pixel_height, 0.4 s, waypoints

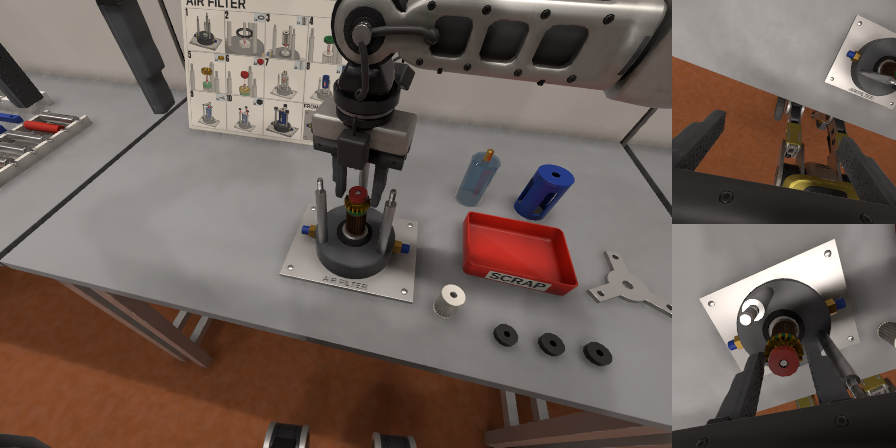R 32 284 298, 0 100 0, 93 0 -38, 42. L -204 109 233, 0 100 0, 100 0 -9, 110. Base. Head 5 50. Camera 423, 0 77 64, 100 0 0

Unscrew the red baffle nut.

R357192139500558500500 B500500500 E500499
